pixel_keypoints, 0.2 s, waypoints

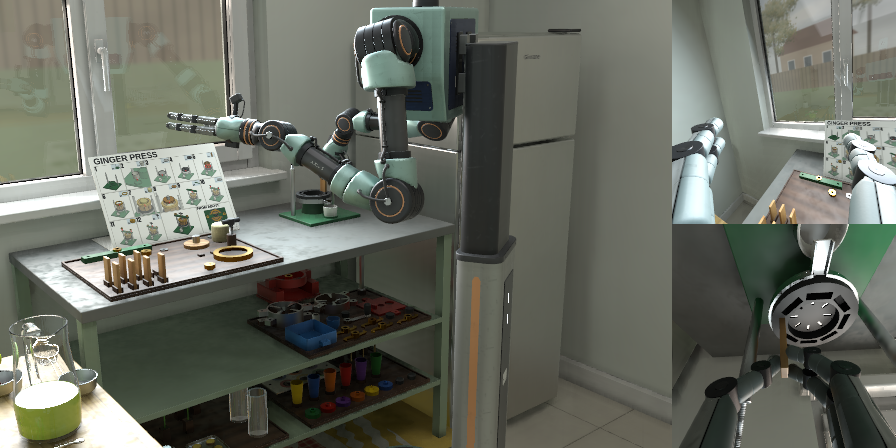R -40 -175 2616, -35 68 64, -79 16 -60, 2, tips 0 -10 145, 12 10 146, -12 9 147. L -342 -240 1811, -91 -18 38, 40 -7 91, 126, tips 0 75 145, 12 -74 147, -12 -74 147. Base. Camera 650, -1 -97 -26

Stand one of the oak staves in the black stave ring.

R500387501489425499486426502t500520489i500486494m500483492 L399358500373351500338346500 B500500500
